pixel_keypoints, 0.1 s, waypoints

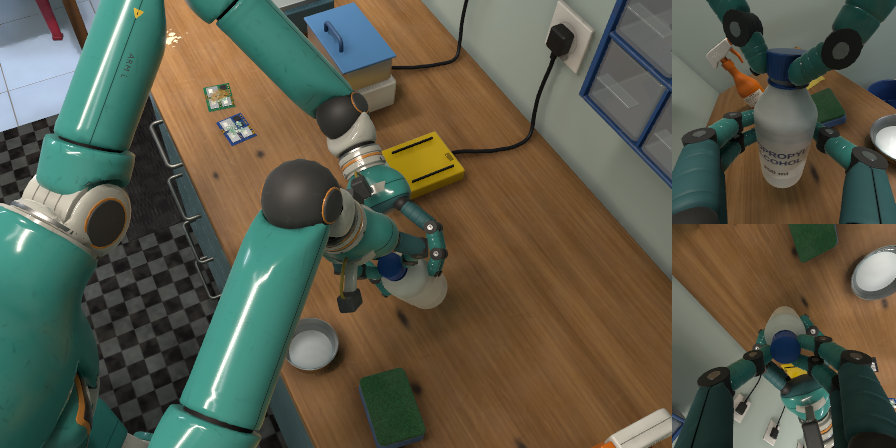R 66 45 806, 42 29 86, -91 12 40, 19, tips 0 -18 145, 12 21 146, -12 14 145. L 95 66 868, 37 91 -17, -86 40 30, 51, tips 0 35 145, 12 -33 146, -12 -33 146. Camera 891, 0 -57 -82

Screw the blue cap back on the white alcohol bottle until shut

R516515498563563501548548496t500536479i500465481m500473485 L537448499552585496591562501t500457480i500534488m500535488
